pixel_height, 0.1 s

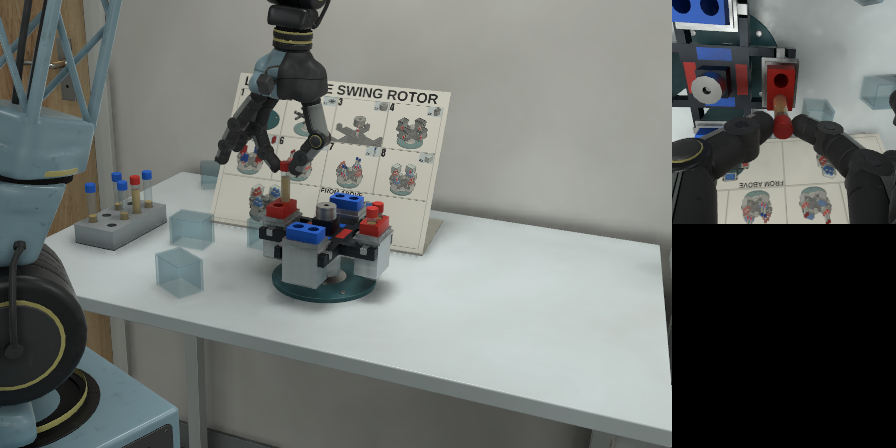R -70 328 1136, -5 100 3, -92 -6 39, 13, tips 0 -20 175, 30 97 176, 0 16 178, -30 106 172. Base. Camera 514, 1 36 93, 100 -3 0

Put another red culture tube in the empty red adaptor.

R284163180500500500487t500506497i500500500m500489496r500503497
